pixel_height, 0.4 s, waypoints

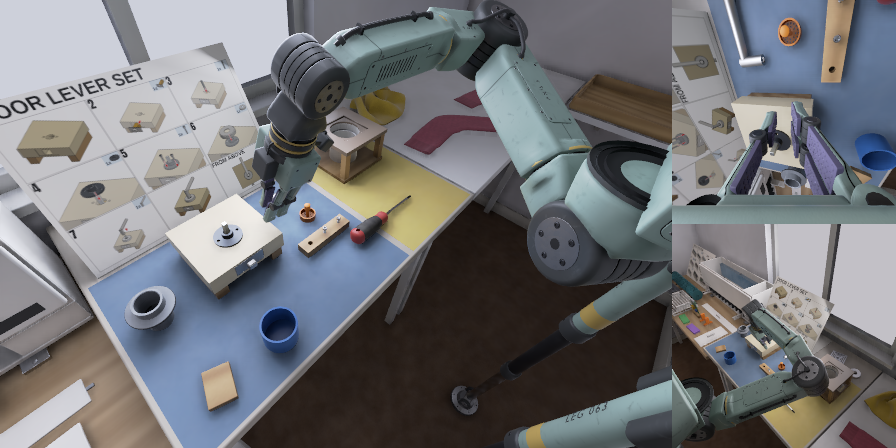R -96 389 389, -30 95 10, 63 28 -72, 18. Base. Camera 504, 3 75 67, 100 -4 0

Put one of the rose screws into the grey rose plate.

R337201080487510466500 B500500500
